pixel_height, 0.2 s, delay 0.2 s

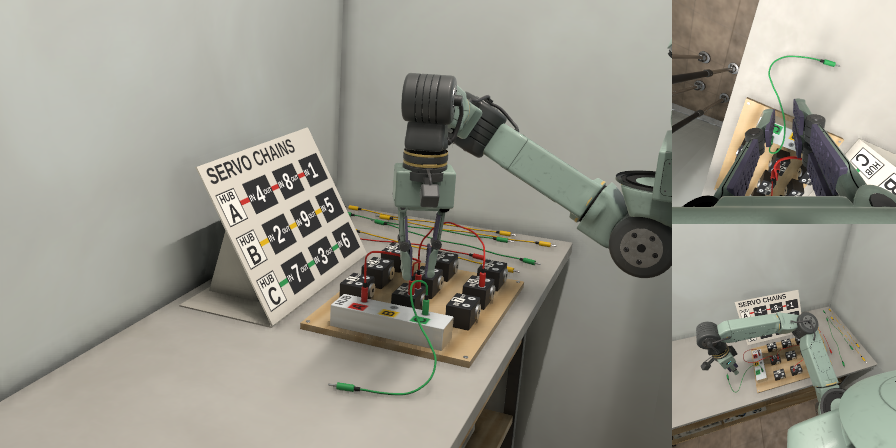R 137 422 1144, 0 100 0, -100 0 0, 22. Base. Camera 604, 1 30 95, 100 -3 0

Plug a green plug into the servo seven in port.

R415266180500516500500 B500500500
